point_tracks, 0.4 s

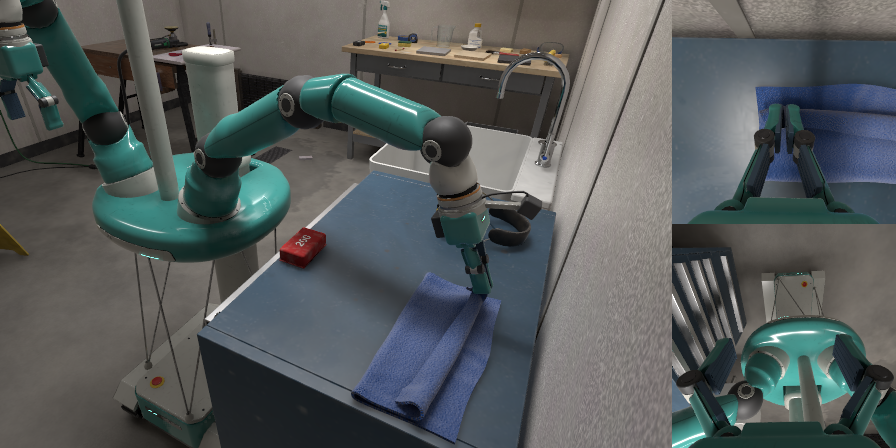R -532 -178 760, -2 85 53, -89 -26 38, 96. L 230 92 676, 33 89 32, -49 45 -75, 4. Camera 491, 2 -85 -53
0: (9.0, 50.6, 0.696)
1: (55.8, 128.1, 0.738)
2: (15.3, 117.0, 0.782)
10: (463.1, 213.2, 0.638)
11: (479.2, 285.4, 0.668)
12: (482.7, 277.2, 0.685)

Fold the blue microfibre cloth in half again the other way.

0: (8.7, 50.7, 0.696)
1: (55.5, 128.2, 0.738)
2: (15.0, 117.0, 0.782)
10: (466.7, 221.6, 0.652)
11: (481.0, 296.7, 0.671)
12: (488.0, 279.6, 0.708)
